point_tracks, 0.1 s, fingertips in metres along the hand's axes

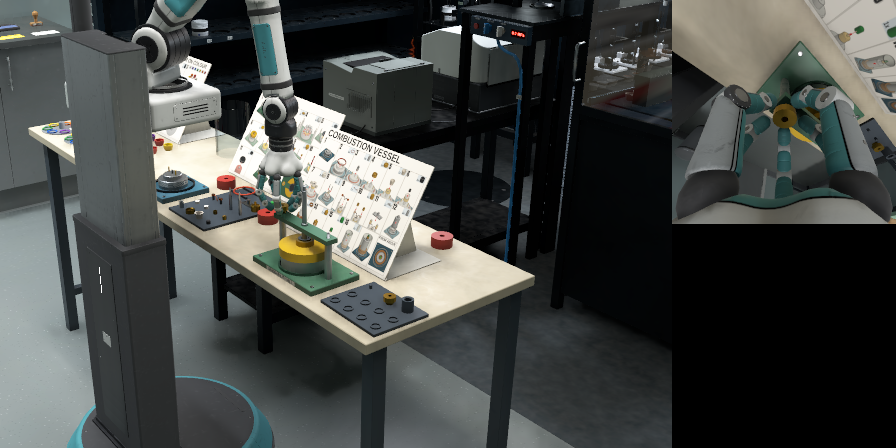R -136 -48 2283, -1 92 40, 44 36 -82, 38, tips 0 -27 146, 26 -9 146, 16 22 146, -16 22 147, -25 -8 146. Base. Camera 1855, 1 -92 -40
0: (280.2, 158.7, 2.236)
1: (276.4, 199.9, 2.307)
2: (285.5, 207.8, 2.260)
3 thumb: (0.000, -0.027, 0.146)
4 index: (0.026, -0.009, 0.146)
5 middle: (0.016, 0.022, 0.146)
6 ring: (-0.016, 0.022, 0.147)
7 little: (-0.025, -0.008, 0.146)
base: (0.000, 0.000, 0.000)

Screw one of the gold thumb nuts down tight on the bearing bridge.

0: (280.3, 158.9, 2.236)
1: (272.3, 201.2, 2.301)
2: (289.7, 206.9, 2.268)
